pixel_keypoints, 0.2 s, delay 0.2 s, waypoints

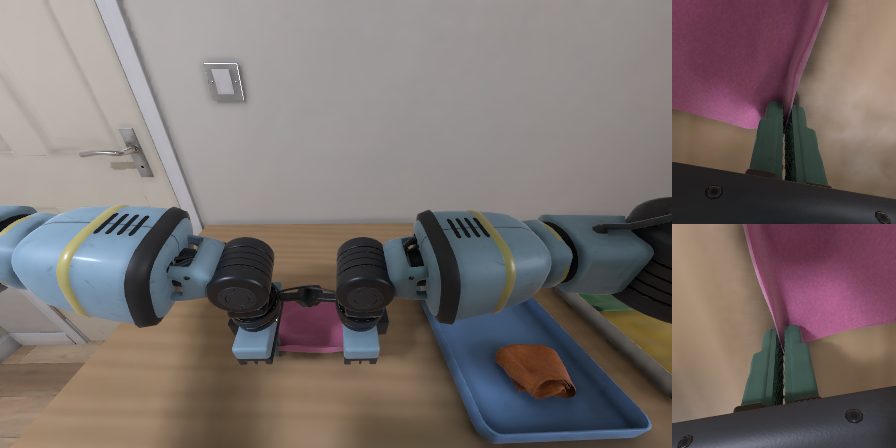R 34 226 412, 0 78 62, -2 -62 78, 4. L -115 225 411, 0 78 62, 2 62 -78, 4. Base. Head 0 32. Camera 1189, 0 -85 -53

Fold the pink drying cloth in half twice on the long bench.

R522626521518694503517678495 L425626527435695503438679495 B500500500 E500502
